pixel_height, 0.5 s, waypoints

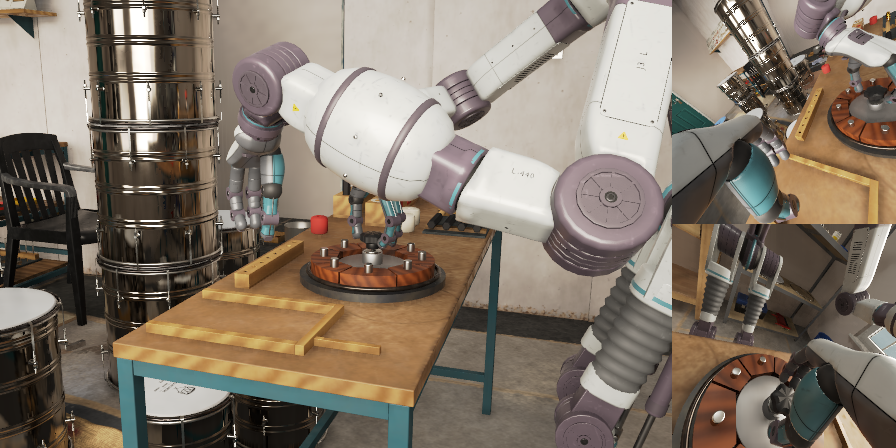R 72 298 1240, -1 100 -1, 64 0 -77, 63, tips 21 17 153, 34 100 154, 9 100 154. L -122 225 1004, 0 100 0, 49 0 -87, 57, tips 21 -19 153, 34 -96 155, 9 -97 155. Camera 390, 0 22 98, 100 -1 0

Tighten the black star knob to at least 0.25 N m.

R371233092501426499499t500500500i500501500m500500500 L256222165500500500499t500501500i500500500m500500500
